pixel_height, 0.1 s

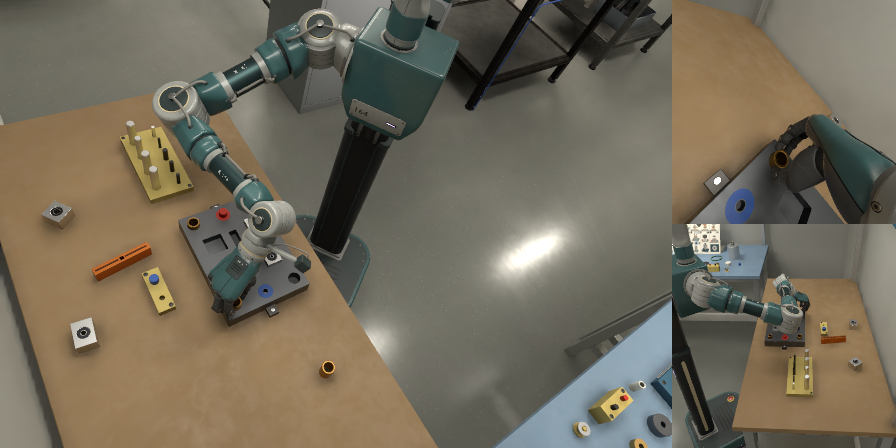R -17 926 398, 0 100 -2, -62 -1 -78, 23, tips 15 26 125, 24 63 126, 6 64 126, -10 43 56, -22 42 51. Base. Camera 980, 18 81 55, 98 -21 0

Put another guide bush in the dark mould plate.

R234299064500500500503t500499500i500503500m500503500r500500500l501500500
